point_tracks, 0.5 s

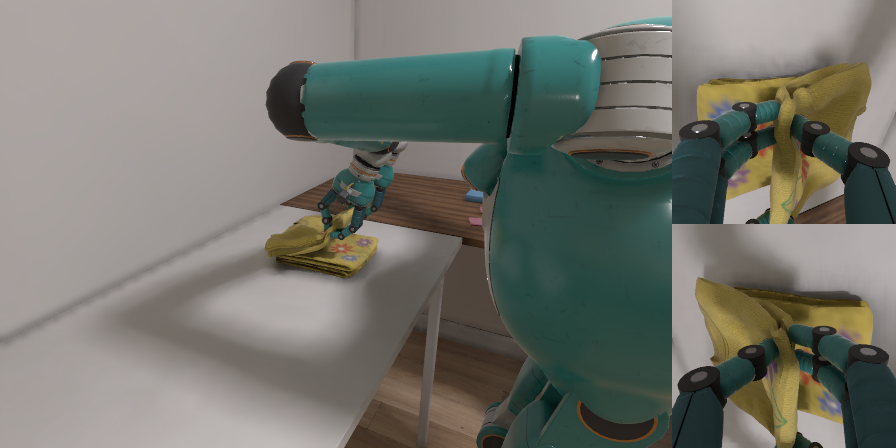R 48 -36 1002, -40 77 50, 82 54 -18, 4, tips 0 -10 144, 12 11 145, -12 11 145. L -7 12 886, -39 77 50, -82 -54 18, 2, tips 0 10 144, 12 -10 144, -12 -9 145. Base. Camera 1229, -1 -93 -37
0: (376.0, 168.1, 0.942)
1: (350.4, 206.1, 1.004)
2: (358.5, 211.3, 1.000)
3: (0.000, -0.010, 0.144)
4: (0.012, 0.011, 0.145)
5: (-0.012, 0.011, 0.145)
10: (354.8, 183.6, 0.826)
11: (327.7, 225.6, 0.888)
12: (336.1, 231.1, 0.884)
13: (0.000, 0.010, 0.144)
14: (0.012, -0.010, 0.144)
15: (-0.012, -0.009, 0.145)
base: (0.000, 0.000, 0.000)

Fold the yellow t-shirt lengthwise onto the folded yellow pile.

0: (377.9, 170.2, 0.943)
1: (352.7, 208.4, 1.004)
2: (359.4, 212.7, 1.001)
3: (0.000, 0.008, 0.134)
4: (0.012, -0.003, 0.139)
5: (-0.012, -0.004, 0.138)
10: (357.0, 185.7, 0.826)
11: (330.1, 227.7, 0.888)
12: (337.6, 232.6, 0.885)
13: (0.000, -0.008, 0.134)
14: (0.012, 0.003, 0.139)
15: (-0.012, 0.005, 0.139)
